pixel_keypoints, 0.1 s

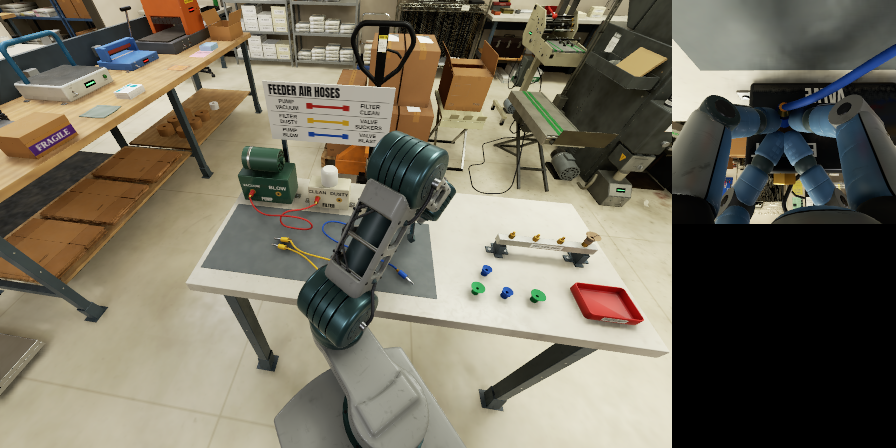R 250 -54 940, 12 0 99, -62 -78 7, 7, tips 0 -17 155, 18 0 156, 0 9 152, -9 0 152. Base. Head -27 46. Camera 707, 0 -69 -72

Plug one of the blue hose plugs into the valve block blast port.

R577471505572477504569471504t500511494i478500487m500489493r511500493 B500500500
